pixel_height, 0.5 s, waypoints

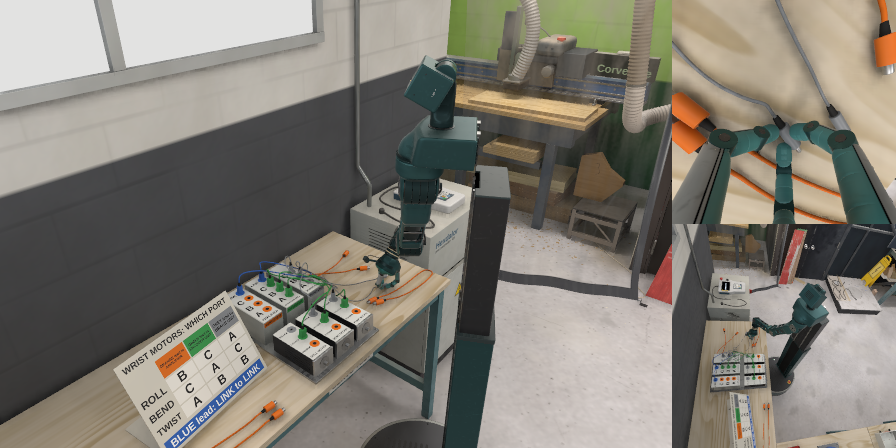R 167 1229 1721, -12 97 19, 64 -7 77, 15, tips 0 -15 150, 14 8 151, -13 8 151. Base. Camera 1252, -1 48 88, 100 2 0

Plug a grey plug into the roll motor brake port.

R382284019500500500485t501504498i494491495m506503498 B500500500
